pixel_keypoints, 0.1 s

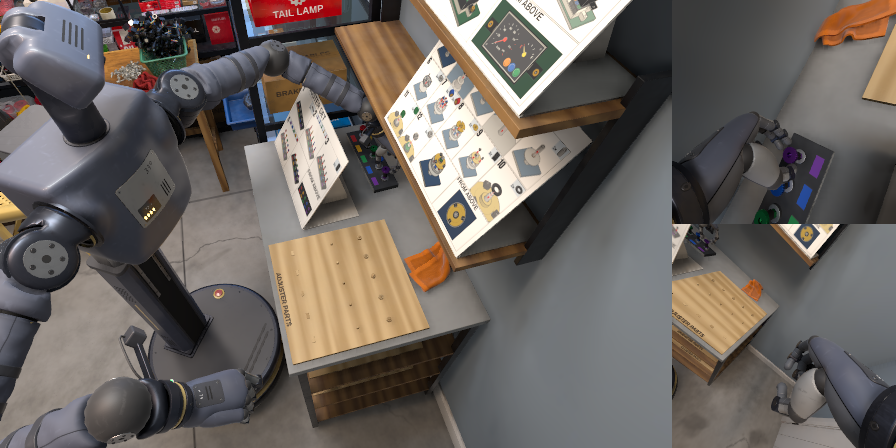R -172 295 689, 0 58 81, 93 -31 22, 11, tips 17 28 107, 17 66 108, 6 43 74, -10 40 66, -21 39 60. L 168 -191 1374, -13 55 83, -95 -31 5, 30, tips 14 -25 124, 24 -69 126, 7 -69 125, -10 -41 62, -22 -40 57. Base. Camera 1082, -1 -58 -81

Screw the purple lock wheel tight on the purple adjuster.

R380731500386767499407754501t500500500i500500500m500500499r500500500l500500499 L558373503541412497558415504t500499500i500500500m500500500r500500502l500500501 B500500500
